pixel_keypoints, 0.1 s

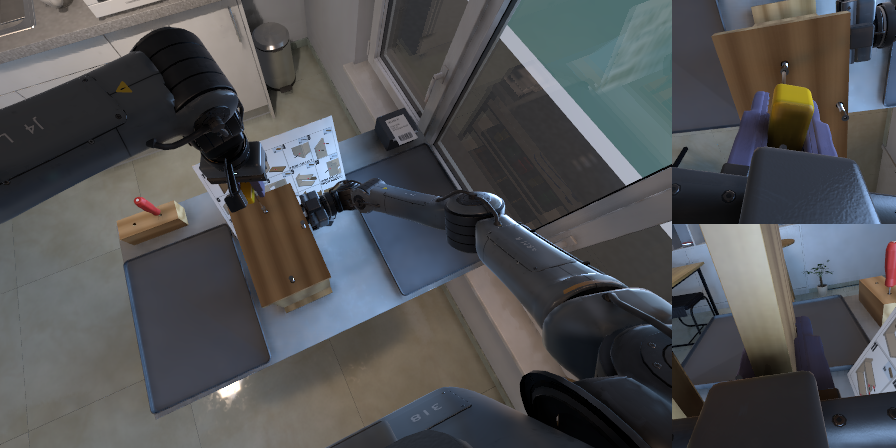R -149 -1 786, -91 38 -14, -41 -86 30, 20. L -167 -69 569, 0 33 94, 100 -7 2, 26. Base. Camera 963, 0 -33 -94

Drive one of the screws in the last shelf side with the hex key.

R485474499446504504443494496 L394398503421446502411448503 B500500500
